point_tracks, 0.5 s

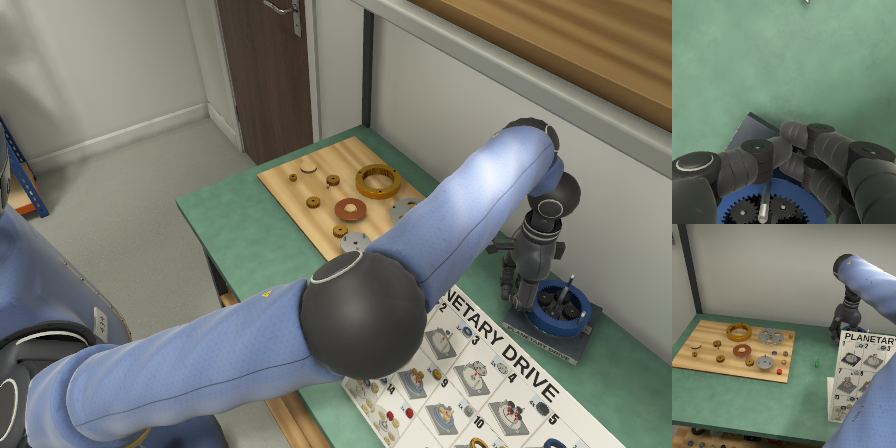R 347 140 972, 2 71 71, 13 -70 70, 0, tips 0 -4 170, 15 6 175, -15 6 176. Base. Camera 844, -2 -71 -71
0: (529.6, 254.2, 0.887)
1: (514.6, 299.4, 0.965)
2: (513.4, 291.1, 0.979)
3: (0.000, -0.004, 0.170)
4: (0.015, 0.006, 0.175)
5: (-0.015, 0.006, 0.176)
base: (0.000, 0.000, 0.000)

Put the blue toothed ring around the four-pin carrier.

0: (532.2, 240.2, 0.863)
1: (521.0, 316.0, 0.896)
2: (511.8, 254.5, 0.999)
3: (0.000, -0.075, 0.176)
4: (0.015, 0.074, 0.178)
5: (-0.015, 0.074, 0.178)
